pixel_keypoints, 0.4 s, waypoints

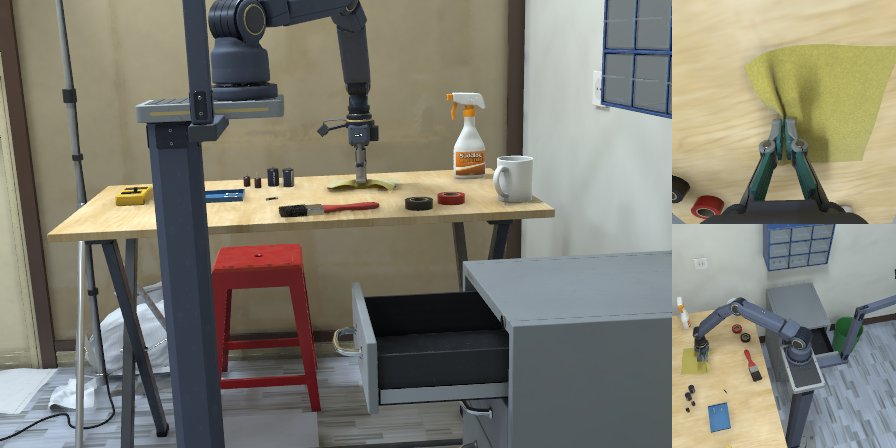R 64 -119 1971, 4 97 23, 11 -23 97, 3. Camera 1090, -4 -97 -23

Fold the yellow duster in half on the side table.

R523351520525422518525419521
